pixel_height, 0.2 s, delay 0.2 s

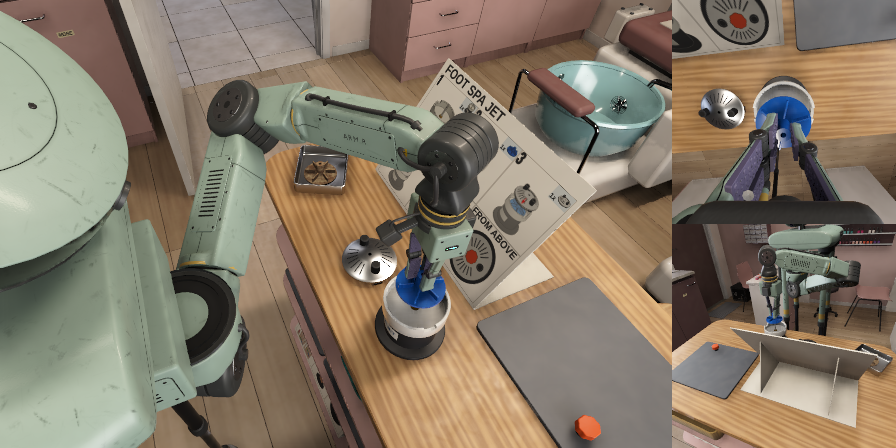R 138 576 387, 0 100 0, 28 0 -96, 15. Base. Camera 752, 0 76 65, 100 0 0

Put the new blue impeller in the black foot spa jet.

R422277167500500500493 B500500500
